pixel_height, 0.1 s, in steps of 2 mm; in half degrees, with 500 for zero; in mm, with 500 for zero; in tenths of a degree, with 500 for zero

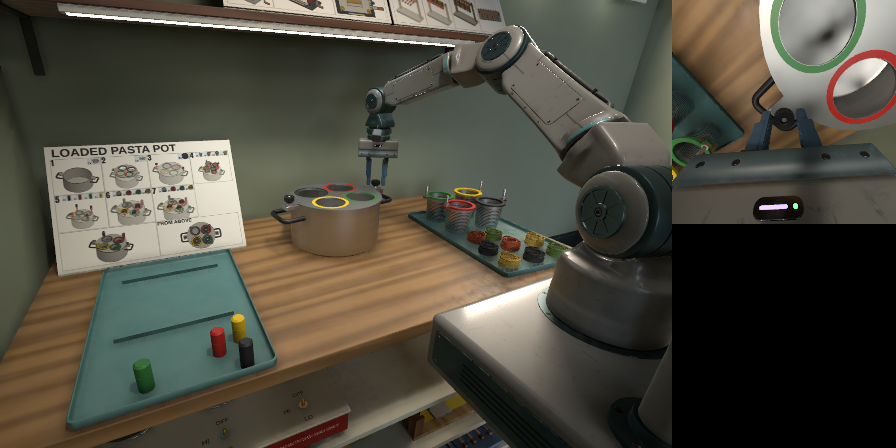R 125 274 1014, 0 100 0, -100 0 9, 32. Base. Camera 1308, 1 38 93, 100 -2 0

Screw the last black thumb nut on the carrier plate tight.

R375180517500500500494 B500500500
